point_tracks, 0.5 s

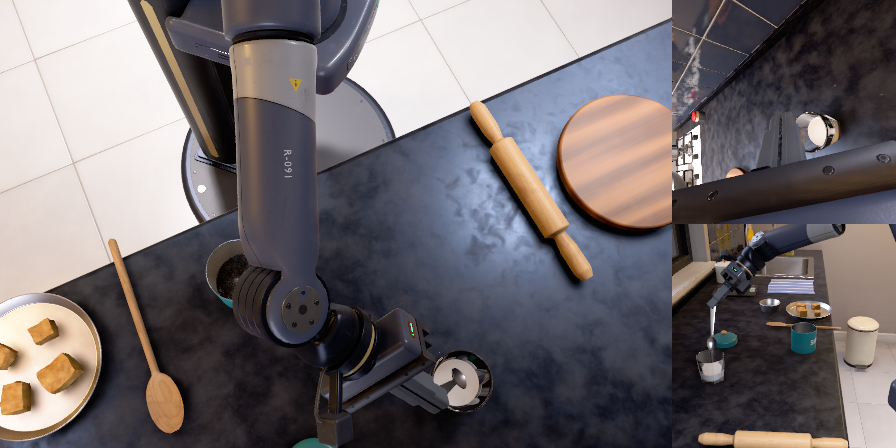R 105 187 663, 69 52 50, -72 56 41, 1. Camera 899, 0 -30 -95
0: (357.6, 350.3, 0.603)
1: (440.4, 392.8, 0.658)
2: (425.1, 401.5, 0.667)

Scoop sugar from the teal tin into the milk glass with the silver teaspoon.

0: (264.1, 246.5, 0.595)
1: (331.6, 324.9, 0.651)
2: (315.2, 329.8, 0.658)
